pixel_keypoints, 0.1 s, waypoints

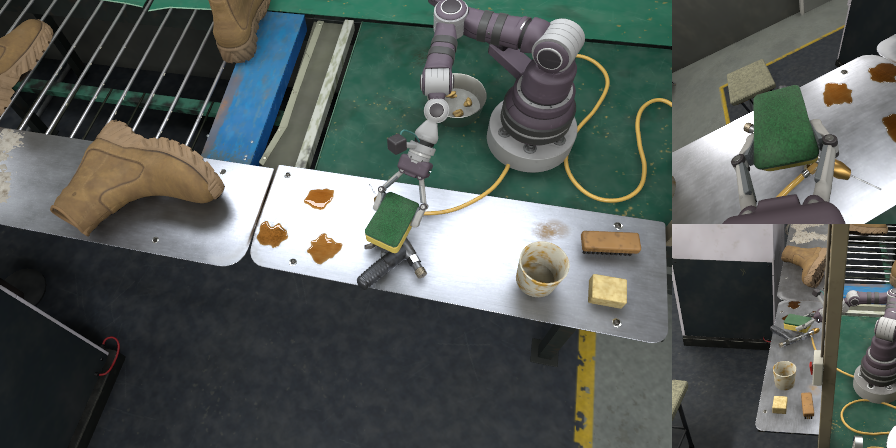R 109 -20 991, -33 92 22, -86 -39 33, 63. Camera 939, -10 -49 -87

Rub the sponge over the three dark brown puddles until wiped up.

R557390521530483536511457532
